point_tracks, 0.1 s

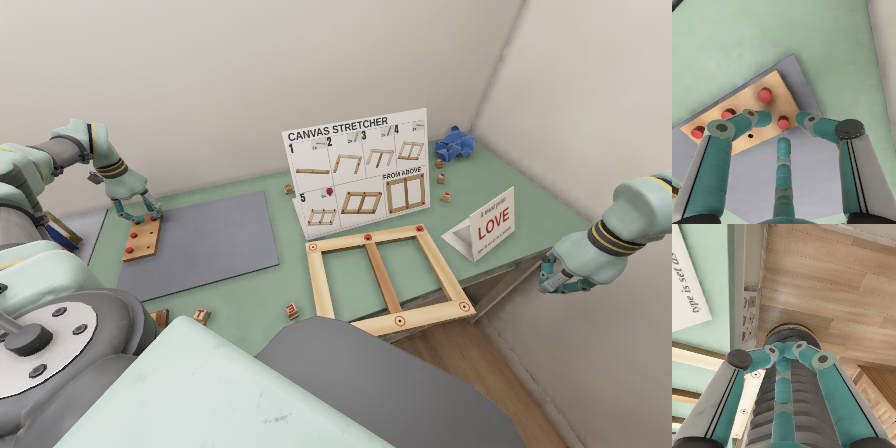R 438 128 507, 0 66 75, 2 75 -66, 0, tips 0 -6 146, 4 3 147, -5 2 147. L -557 -31 730, 0 67 74, -33 -70 63, 32, tips 0 24 146, 21 -12 146, -21 -12 147. Base. Head 27 48. Camera 1420, 0 -66 -75
0: (592.6, 251.8, 0.417)
1: (544.0, 280.5, 0.514)
2: (549.7, 289.4, 0.501)
3: (0.000, -0.006, 0.146)
4: (0.004, 0.003, 0.147)
5: (-0.005, 0.002, 0.147)
10: (122.0, 180.3, 0.641)
11: (149.3, 206.7, 0.747)
12: (146.6, 218.5, 0.714)
13: (0.000, 0.024, 0.146)
14: (0.021, -0.012, 0.146)
15: (-0.021, -0.012, 0.147)
base: (0.000, 0.000, 0.000)
head: (0.470, 0.840)

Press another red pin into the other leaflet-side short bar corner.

0: (592.4, 251.7, 0.417)
1: (537.4, 270.4, 0.530)
2: (556.8, 300.6, 0.485)
3: (0.000, 0.023, 0.124)
4: (-0.031, -0.018, 0.110)
5: (0.032, -0.018, 0.109)
10: (122.9, 180.0, 0.640)
11: (150.1, 206.3, 0.746)
12: (147.4, 218.3, 0.713)
13: (0.000, 0.025, 0.147)
